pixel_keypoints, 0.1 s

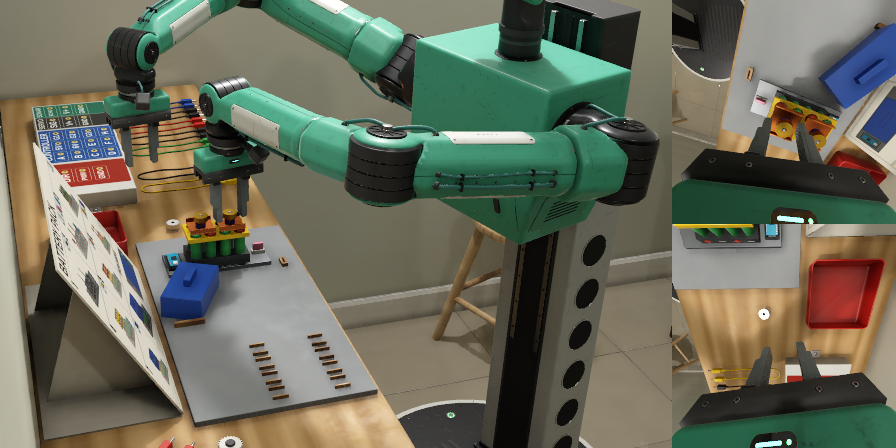R -363 -124 1884, -2 89 46, -88 20 -43, 36. L -186 -22 1774, -2 88 47, -87 22 -45, 36. Camera 1767, 3 -89 -46

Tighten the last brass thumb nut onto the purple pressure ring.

R301309500 L392386500381487497405472503
